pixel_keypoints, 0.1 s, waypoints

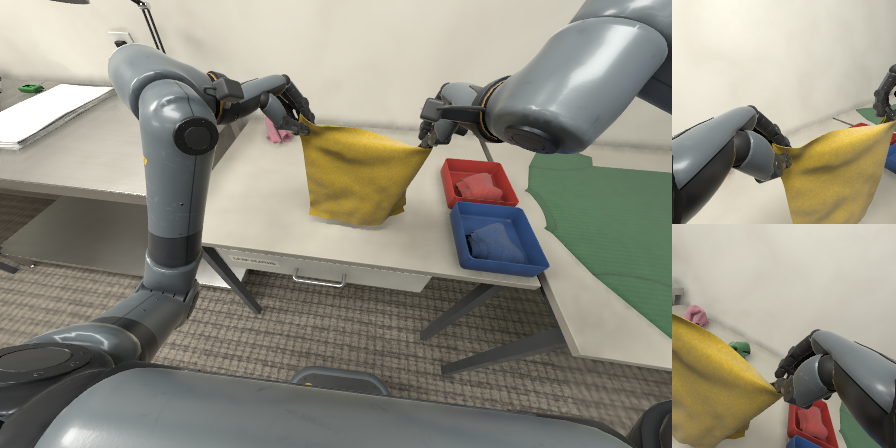R 162 -147 398, -11 28 95, 17 -94 30, 0, tips 18 44 121, 25 59 124, 6 55 123, -14 43 56. L -58 -178 424, 57 38 73, -25 93 -28, 0, tips 16 -46 121, 24 -56 125, 6 -56 124, -13 -51 121. Base. Head 6 52. Camera 1316, 0 -62 -79

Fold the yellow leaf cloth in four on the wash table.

R646321511596408508597394508t503526486i499482493m500486492r500500500 L426306510476388508479375508t505474485i498520491m500510496r500499500 E499500
